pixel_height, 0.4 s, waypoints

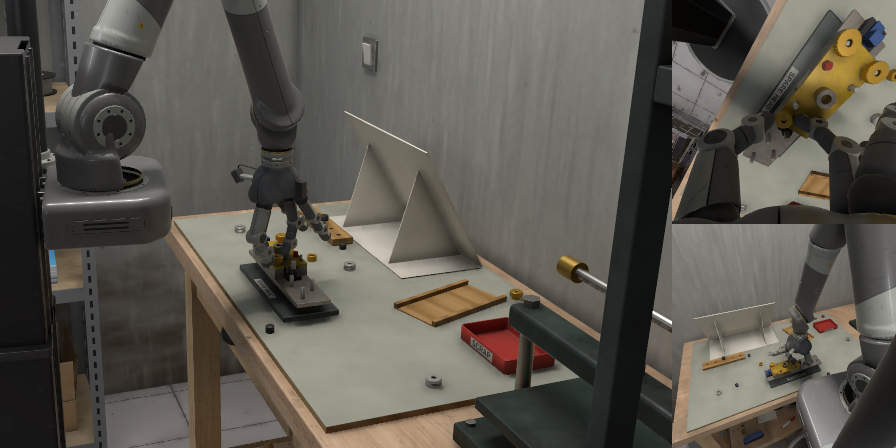R -98 604 1620, 0 100 1, 57 -1 82, 27, tips 0 -26 176, 30 125 157, 0 24 178, -30 120 162. Base. Camera 707, 1 32 95, 100 -3 0

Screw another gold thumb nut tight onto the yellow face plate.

R275251103500500500479t500511497i500493506m500485495r500498501 B500500500
